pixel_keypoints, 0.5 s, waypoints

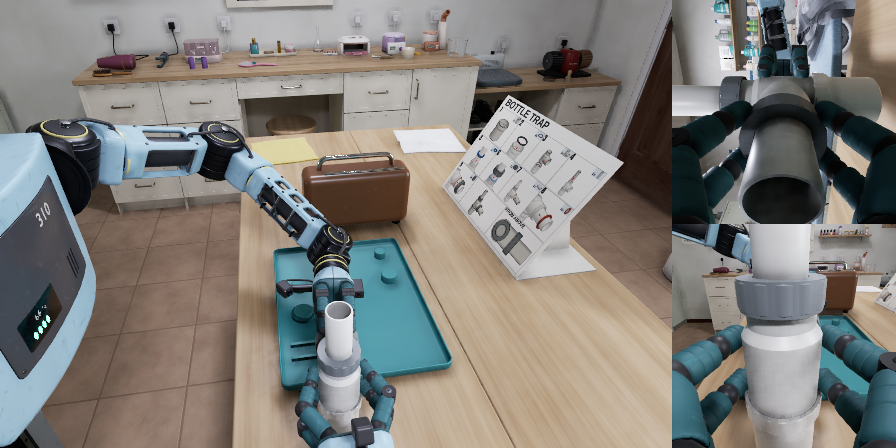R 6 202 543, -17 -55 82, 99 -9 14, 46, tips 19 -33 131, 19 30 130, -19 30 130, -19 -32 131. L 1 164 602, 6 55 -84, 0 84 55, 41, tips 19 28 130, 19 -29 131, -19 -30 131, -19 29 130. Base. Camera 608, -1 -83 -55

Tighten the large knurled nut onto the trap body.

R524870499484739501524730497t500523495i501466485m501465485r501536486 L495588499516677481485668520t499479493i500535486m500535485r500466486 B500500500
